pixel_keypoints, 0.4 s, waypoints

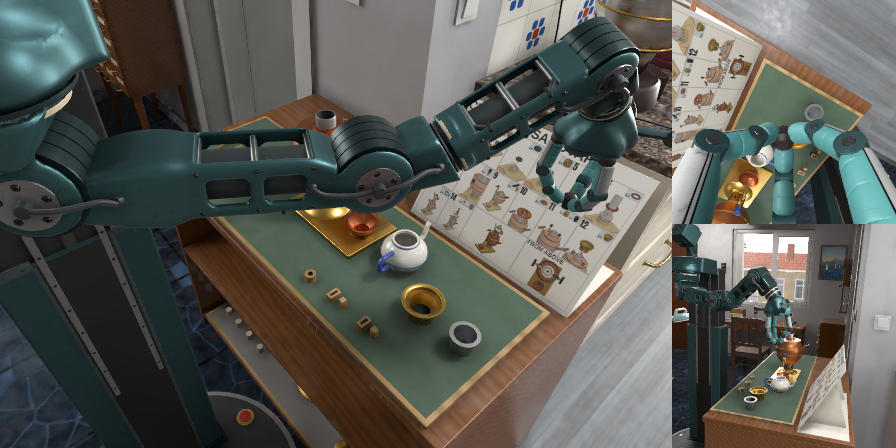R 341 -40 705, 4 73 69, -78 45 -43, 11, tips 0 -14 151, 11 7 151, -12 7 151. Base. Camera 778, 0 -74 -67

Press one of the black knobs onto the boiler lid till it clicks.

R758350500741446506722468494t500529480i466480469m536479467 B407500500
